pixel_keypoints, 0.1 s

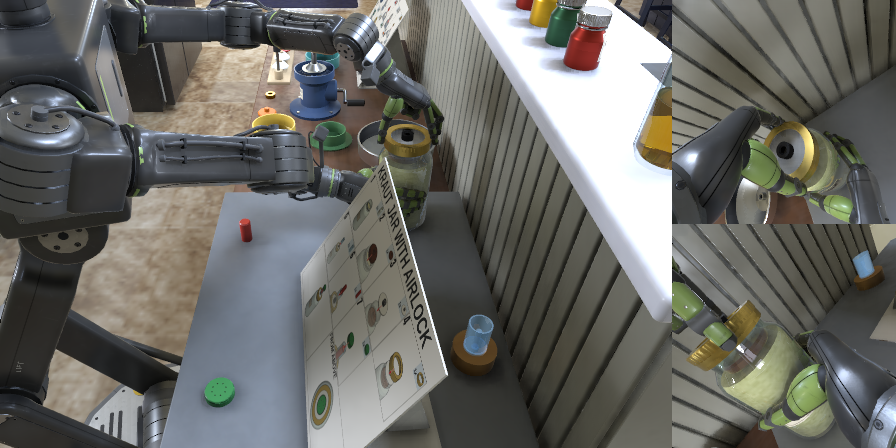R 136 -88 1109, 79 -17 59, 58 52 -63, 96, tips 15 -14 122, 21 111 122, 5 108 126, -12 106 122, -28 102 104. L 141 -172 1045, 1 76 64, -100 2 -1, 89, tips 15 3 125, 23 -102 126, 5 -100 126, -10 -43 56, -22 -42 51. Base. Camera 1540, 0 -77 -64

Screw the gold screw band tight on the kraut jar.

R519448500547419499580455503t497521503i499477506m500486502r500493502l500500500 L575287501546370504593373498t502483502i500508502m501510500r500500500l500500500 B500500500
